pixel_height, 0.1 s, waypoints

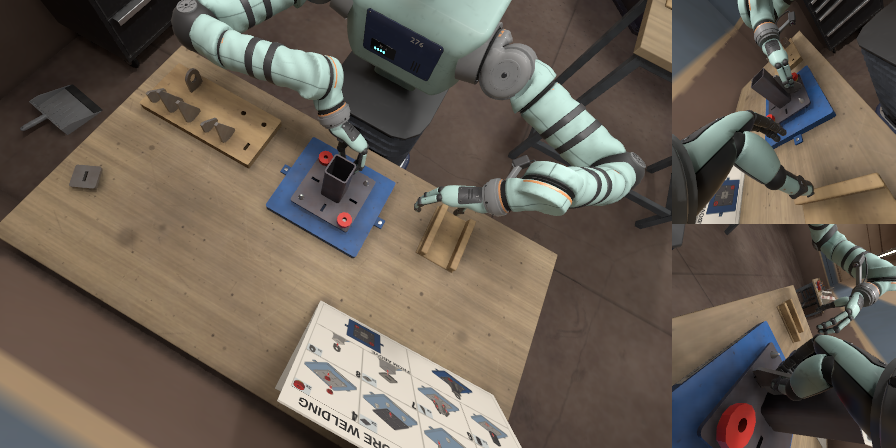R 101 617 334, -8 94 -33, 89 -8 -45, 0, tips 11 33 104, 16 45 105, 4 46 105. L 287 572 224, 0 100 0, 99 0 -16, 70, tips 13 2 105, 18 -81 106, 3 -81 105. Base. Camera 690, 11 95 30, 99 -12 0

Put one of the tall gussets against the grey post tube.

R346166073500499501499t504523489i501484492m500493497 L437207119500500500501i500500500m500500500 B500500500
